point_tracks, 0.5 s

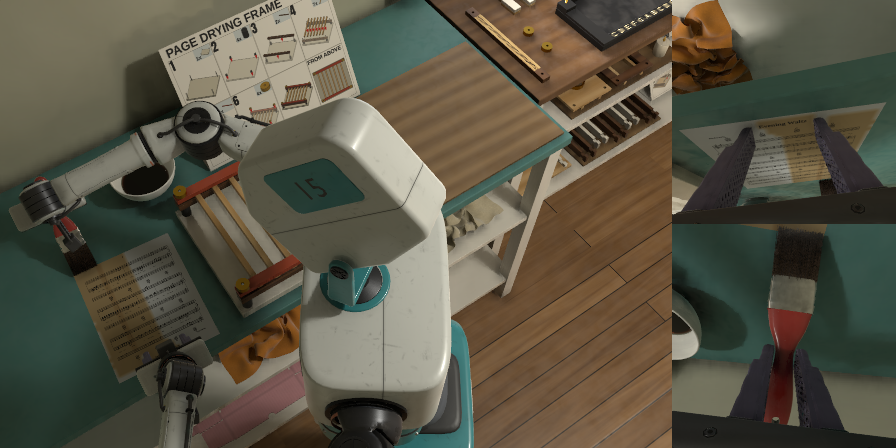R -575 -26 1593, -26 5 96, -87 42 -26, 23. L -336 249 1540, -31 -5 95, -87 43 -26, 66. Base. Camera 1438, -2 -55 -84
0: (48.7, 206.3, 1.477)
1: (64.2, 205.8, 1.599)
2: (43.9, 214.6, 1.587)
10: (172.2, 362.1, 1.427)
11: (145.2, 358.7, 1.529)
12: (185.2, 338.5, 1.552)
base: (0.000, 0.000, 0.000)

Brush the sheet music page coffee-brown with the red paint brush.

0: (44.8, 200.2, 1.466)
1: (57.3, 200.9, 1.586)
2: (43.2, 206.9, 1.578)
10: (172.7, 362.9, 1.430)
11: (146.0, 360.2, 1.533)
12: (185.8, 339.9, 1.555)
